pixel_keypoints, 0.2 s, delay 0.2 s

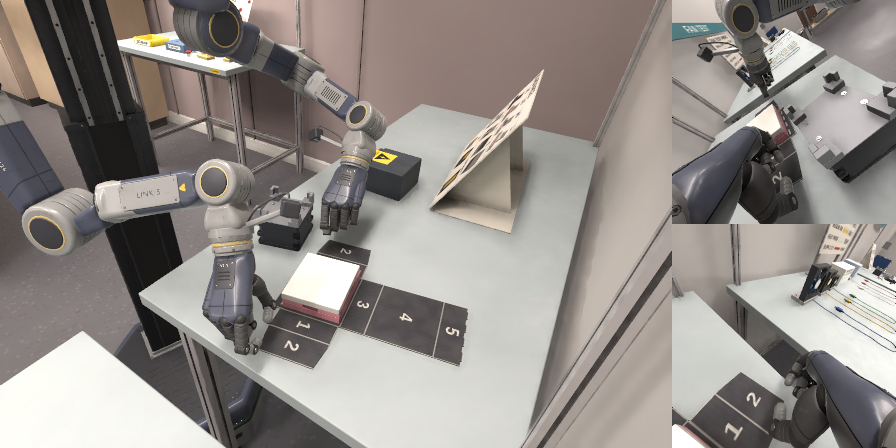R -111 170 602, 30 76 58, -23 64 -73, 14, tips 18 26 107, 18 67 108, 6 44 74, -10 40 66, -22 39 59. L -6 14 826, -7 86 50, 35 -45 82, 11, tips 17 -29 106, 18 -66 108, 6 -44 74, -10 -40 66, -21 -39 60. Base. Camera 527, 3 -81 -58

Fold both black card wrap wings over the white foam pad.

R392590508431656504425680510t500500500i500500500m500500500r500500500l500500500 L501435504498509501494516507t500500500i500500500m500500500r501500500l500500500 B500500500
